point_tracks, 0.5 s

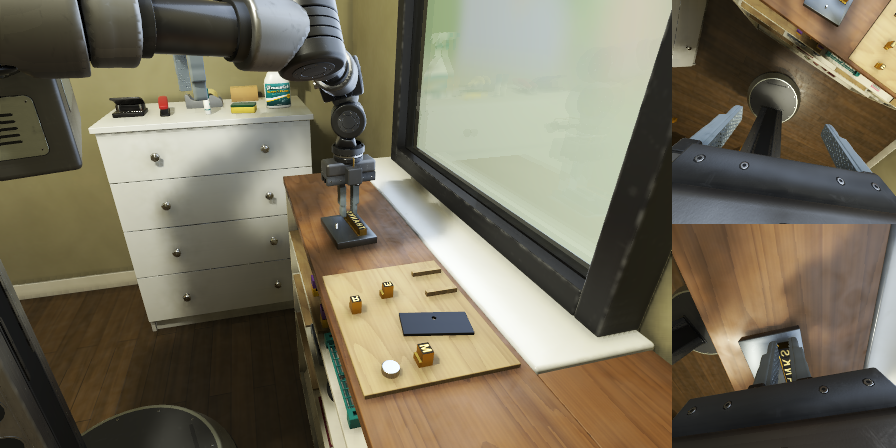R 28 -32 924, 2 89 45, 95 -15 27, 15. L -246 -233 690, 1 89 45, 50 39 -78, 110. Camera 424, -2 -89 -45
0: (347.2, 158.4, 0.870)
1: (340.1, 210.1, 0.919)
2: (354.5, 207.9, 0.928)
10: (177.5, 7.5, 0.636)
11: (200.0, 92.1, 0.640)
12: (183.1, 82.6, 0.741)

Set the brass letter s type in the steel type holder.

0: (347.1, 158.9, 0.870)
1: (337.0, 211.1, 0.917)
2: (357.6, 207.8, 0.931)
10: (177.5, 7.5, 0.636)
11: (200.0, 92.1, 0.640)
12: (183.2, 82.6, 0.741)
